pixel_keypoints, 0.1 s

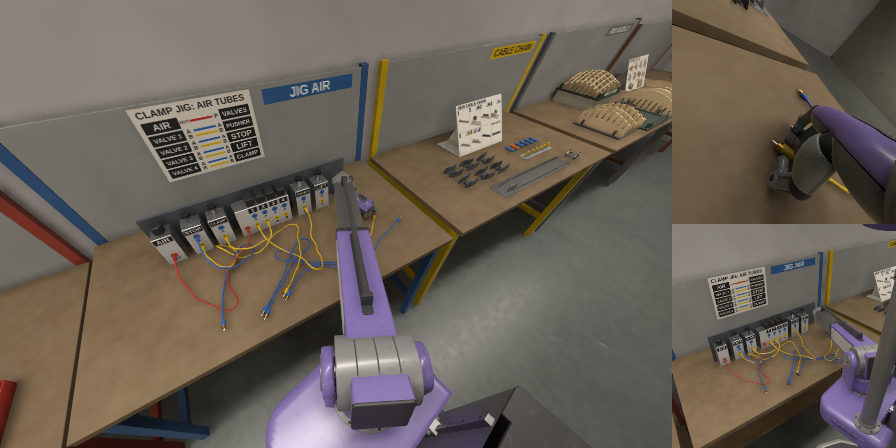R 145 -49 1198, 5 64 77, 94 22 -25, 4, tips 18 30 102, 18 65 104, 7 34 82, -9 30 74, -17 31 66. Base. Camera 838, 0 -68 -73

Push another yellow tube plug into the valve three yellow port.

R529459500525483502531486499t500501502i500497501m499502505r500501504l500501505 B500500500
